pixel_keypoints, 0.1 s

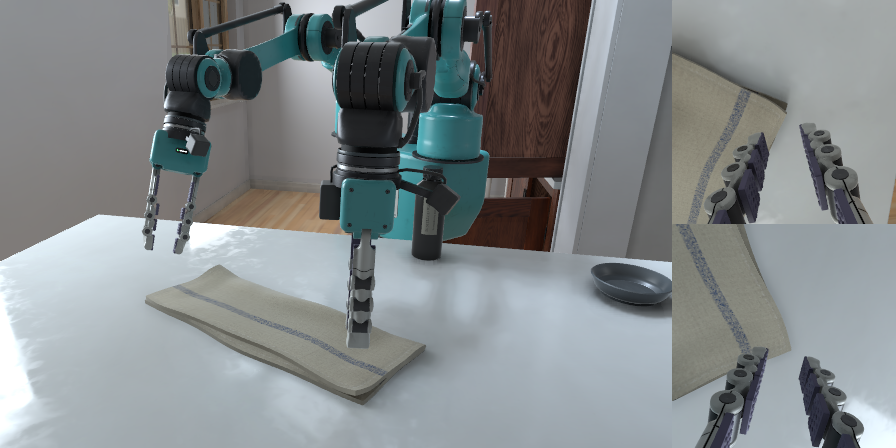R -264 23 790, -17 99 -3, -91 -16 -37, 30. L 24 106 559, -5 97 25, 0 25 -97, 30. Camera 1374, 2 -95 -32

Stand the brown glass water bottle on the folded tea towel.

R344398504 L538435545532605535529575551
